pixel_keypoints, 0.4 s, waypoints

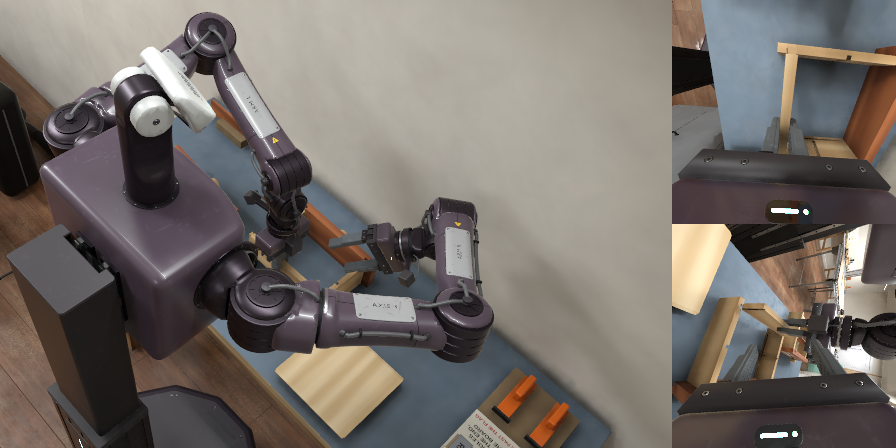R 14 65 1443, -92 16 35, -37 -61 -70, 76. L -121 83 1504, -12 63 77, 69 -50 51, 11. Base. Camera 1367, 13 -61 -78

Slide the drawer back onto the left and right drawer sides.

R561533500 L446506501446553500439559504 B500500500
